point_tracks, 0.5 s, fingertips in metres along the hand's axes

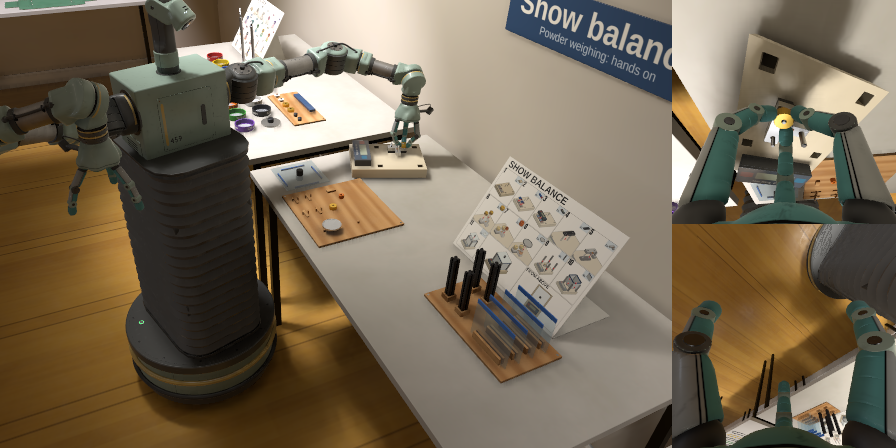R -519 -61 1326, -2 82 58, 77 -35 53, 142, tips 0 -82 147, 71 41 147, -71 41 147. L 245 -293 2098, -6 86 51, 79 36 -50, 20, tips 0 18 146, 15 -9 146, -17 -7 146. Base. Camera 1029, 2 -82 -58
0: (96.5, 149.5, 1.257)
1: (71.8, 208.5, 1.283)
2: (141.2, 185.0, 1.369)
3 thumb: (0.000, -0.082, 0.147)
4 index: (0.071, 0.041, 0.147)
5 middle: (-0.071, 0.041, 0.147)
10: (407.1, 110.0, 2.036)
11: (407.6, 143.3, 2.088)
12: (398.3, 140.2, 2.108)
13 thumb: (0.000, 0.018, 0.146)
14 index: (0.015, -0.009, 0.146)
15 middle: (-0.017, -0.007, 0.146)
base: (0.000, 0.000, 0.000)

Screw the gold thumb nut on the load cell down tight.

0: (96.4, 149.5, 1.257)
1: (71.7, 208.4, 1.283)
2: (141.2, 184.9, 1.369)
10: (407.0, 109.8, 2.037)
11: (408.3, 143.5, 2.086)
12: (397.7, 139.7, 2.110)
13 thumb: (0.000, 0.021, 0.146)
14 index: (0.018, -0.010, 0.146)
15 middle: (-0.020, -0.009, 0.147)
